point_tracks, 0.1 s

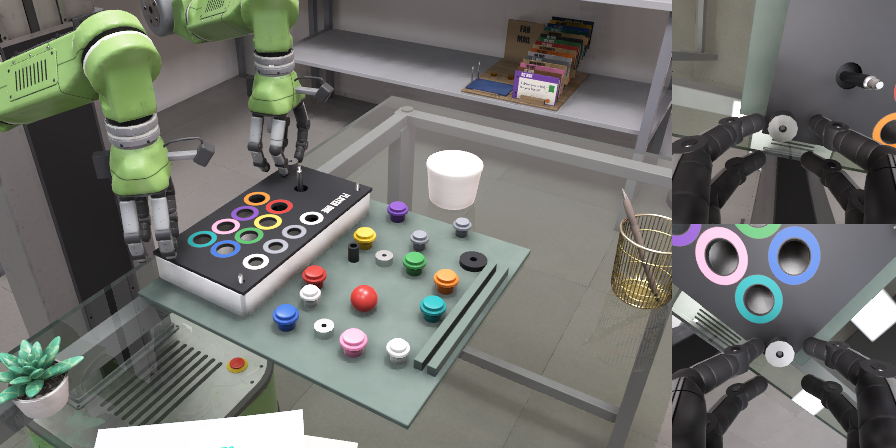R -236 23 850, 2 83 55, 16 54 -83, 32, tips 19 -24 146, 18 24 146, -18 23 147, -18 -23 146. L -88 -105 1042, 2 84 55, -38 51 -77, 36, tips 19 28 147, 18 -24 147, -18 -23 146, -18 23 147. Base. Camera 551, -2 -84 -55
0: (138.9, 159.4, 0.784)
1: (157.6, 229.4, 0.871)
2: (154.7, 251.4, 0.829)
3: (0.019, -0.024, 0.146)
4: (0.018, 0.024, 0.146)
5: (-0.018, 0.023, 0.147)
6: (-0.018, -0.023, 0.146)
10: (275.5, 87.5, 0.977)
11: (273.1, 165.7, 1.021)
12: (288.4, 150.7, 1.064)
13: (0.019, 0.028, 0.147)
14: (0.018, -0.024, 0.147)
15: (-0.018, -0.023, 0.146)
16: (-0.018, 0.023, 0.147)
base: (0.000, 0.000, 0.000)

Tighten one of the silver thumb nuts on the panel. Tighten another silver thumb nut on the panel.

0: (141.4, 160.4, 0.780)
1: (150.6, 232.8, 0.863)
2: (166.7, 250.5, 0.828)
3: (0.019, -0.025, 0.146)
10: (275.6, 88.5, 0.971)
11: (281.5, 166.9, 1.015)
12: (280.7, 152.1, 1.058)
13: (0.019, 0.024, 0.147)
15: (-0.018, -0.023, 0.147)
